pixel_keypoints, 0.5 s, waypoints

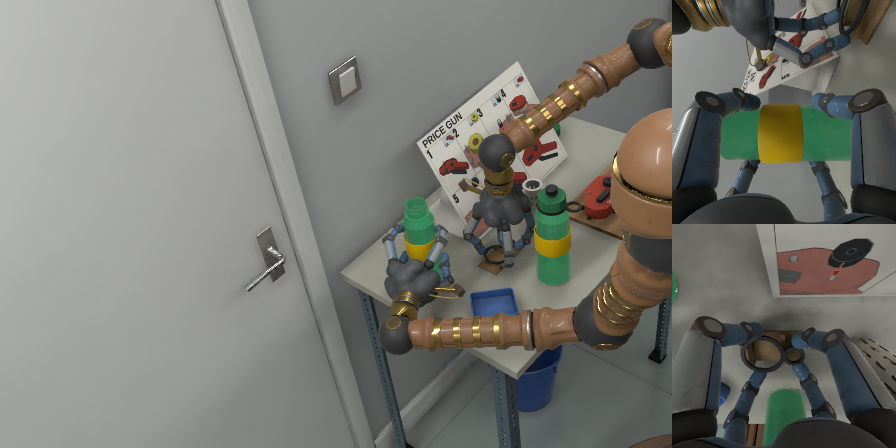R 411 53 1911, 20 75 64, 98 -15 -13, 66, tips 0 -53 179, 29 0 179, -1 32 179, -55 0 179. L 203 46 1841, 26 -66 70, 81 55 22, 104, tips 0 63 178, 58 1 178, -1 -60 178, -64 -1 178. Base. Camera 1363, -19 -75 -64

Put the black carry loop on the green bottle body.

R663464492651524492681518493t500504499i492500497m500495498r506500499 L575582500603546499566509501t500488498i485489497m511516496r516510497 B500500500
